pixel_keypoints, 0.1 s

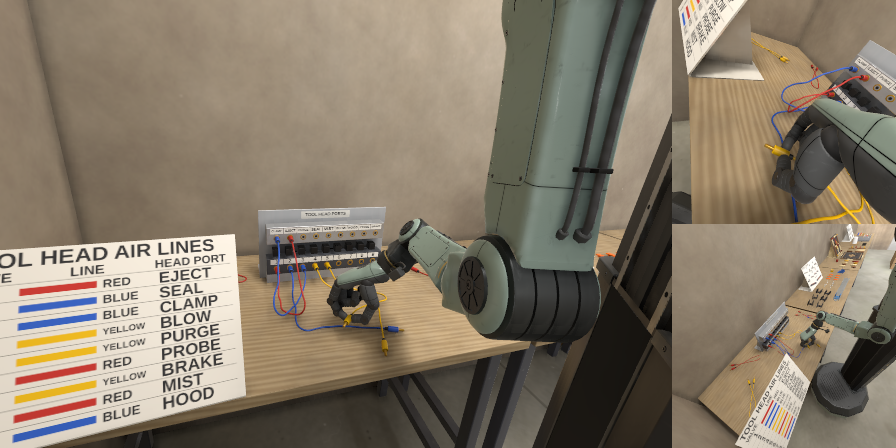R 30 233 723, -13 97 18, -88 -20 43, 1, tips 22 41 128, 24 68 131, 8 54 76, -13 51 68. Base. Camera 491, 6 -94 -32

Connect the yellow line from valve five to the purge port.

R518562504514634502508631500t501506498i501494497m500500500r500500500
